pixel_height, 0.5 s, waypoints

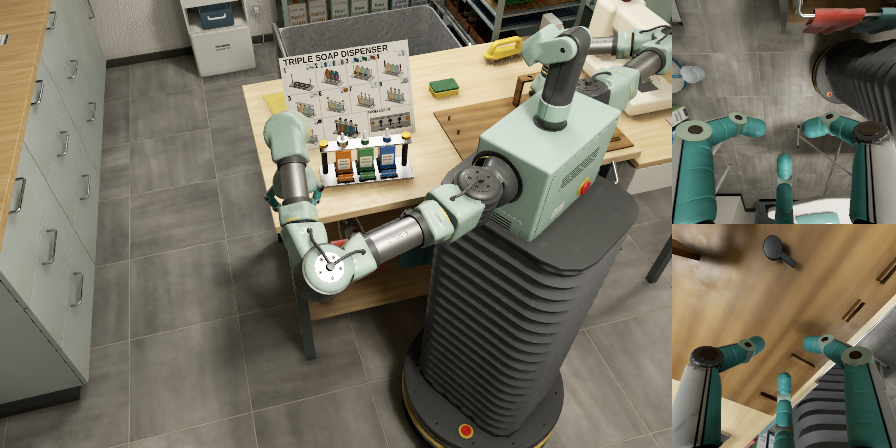R 596 1126 1469, -1 100 0, 29 0 -96, 51, tips 0 -33 147, 29 16 147, -29 17 146. L -122 916 861, 0 100 0, 73 0 68, 44, tips 0 30 132, 26 -15 133, -26 -15 133. Base. Camera 1231, -3 74 67, 100 4 0

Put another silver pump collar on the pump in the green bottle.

R596114063500456500499t500500500i501500500m499500500 L298215315500500500499t500500500i500500500m500500500 B500500500
